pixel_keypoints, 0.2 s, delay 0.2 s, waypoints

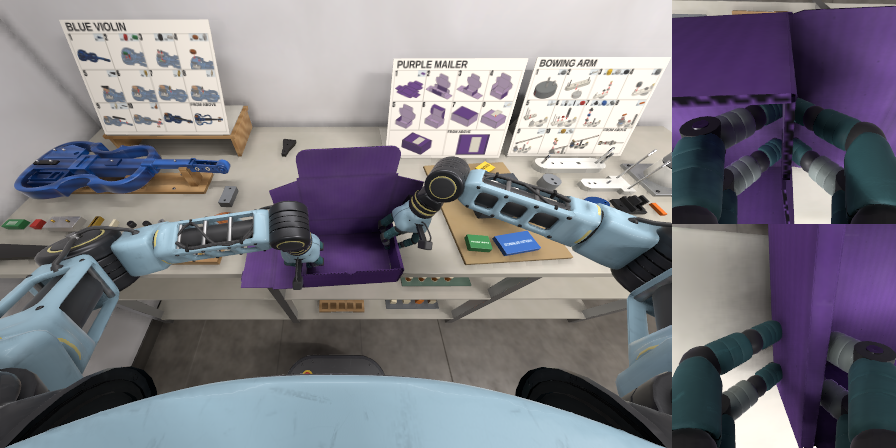R 145 42 586, -28 57 78, -96 -10 -27, 5, tips 18 -8 128, 19 13 130, -19 13 129, -19 -8 128. L -77 87 578, 0 37 93, -100 1 0, 0, tips 18 7 128, 19 -6 127, -19 -5 128, -19 8 129. Base. Head 0 55. Camera 541, 0 -57 -82

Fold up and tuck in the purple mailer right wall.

R584482508557523500552521501t500501501i500491497m500491497r500507498 L463529518465550513475550513t501504500i500495500m500496500r500505500 B500500500 E502499
